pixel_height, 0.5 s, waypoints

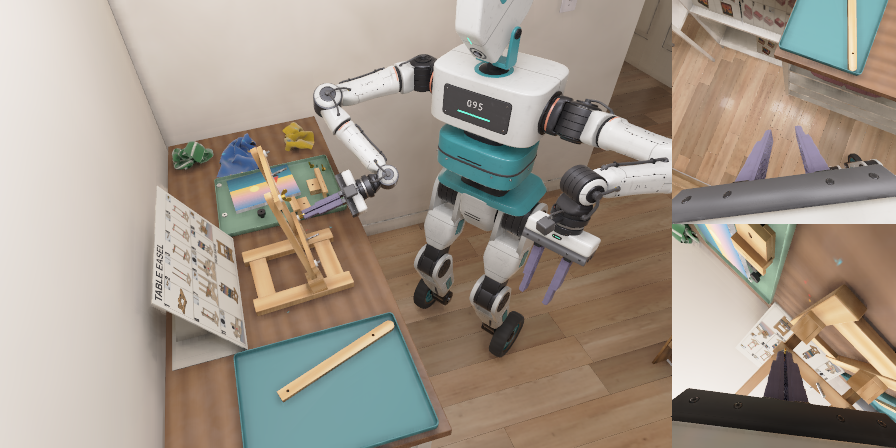R -163 916 1014, -93 22 -28, 36 56 -74, 3. L 359 834 629, -19 97 -18, -70 0 72, 42. Base. Camera 1042, -6 69 72, 100 9 0

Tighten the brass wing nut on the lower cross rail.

R306213124389526467502 L535290208 B500500500
